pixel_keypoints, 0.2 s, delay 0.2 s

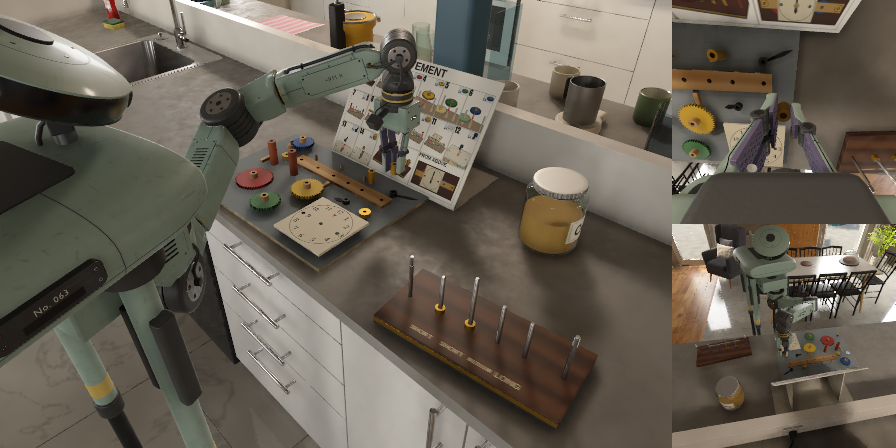R 130 -133 1134, 4 79 61, 72 39 -57, 15. Base. Camera 719, -5 -80 -60

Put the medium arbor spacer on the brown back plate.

R592354392583433398594441400 B500500500
